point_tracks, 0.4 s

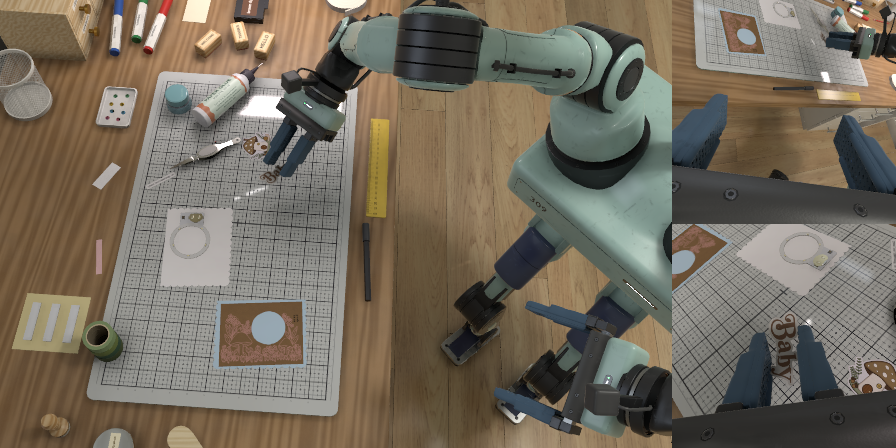R -91 -98 1116, -53 81 26, -76 -59 28, 26. L 215 147 784, -68 -20 71, 37 -93 9, 94. Camera 1771, 3 -45 -89
0: (317.9, 99.5, 1.085)
1: (289.6, 170.4, 1.110)
2: (268.9, 154.6, 1.123)
10: (626.3, 391.4, 0.699)
11: (540.5, 305.3, 0.789)
12: (506.3, 399.4, 0.779)

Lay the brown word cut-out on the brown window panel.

0: (317.2, 153.2, 1.036)
1: (279.9, 222.0, 1.063)
2: (261.5, 202.6, 1.077)
10: (626.5, 391.4, 0.699)
11: (540.6, 305.3, 0.789)
12: (506.4, 399.4, 0.779)
